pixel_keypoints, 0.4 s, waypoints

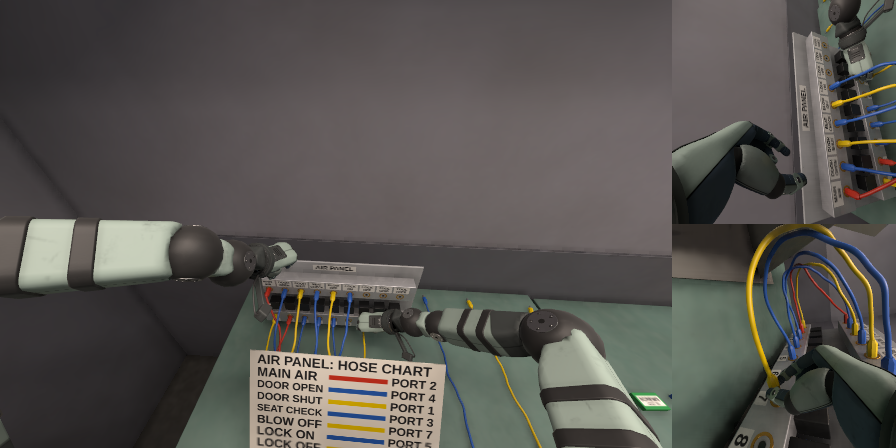R 92 338 736, -10 44 89, -99 -11 -6, 1, tips 14 30 104, 13 50 105, 6 38 53, -9 36 47. L -131 110 532, -28 50 82, -71 47 -53, 17, tips 12 -19 105, 13 -60 105, 5 -36 62, -8 -34 55. Base. Camera 1596, 0 -82 -58

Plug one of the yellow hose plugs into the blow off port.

R535647505528650504525649505t502530483i506470483m500500500r500499501 L449537502437575498452560505t500500500m500500501r500500499 B500500500
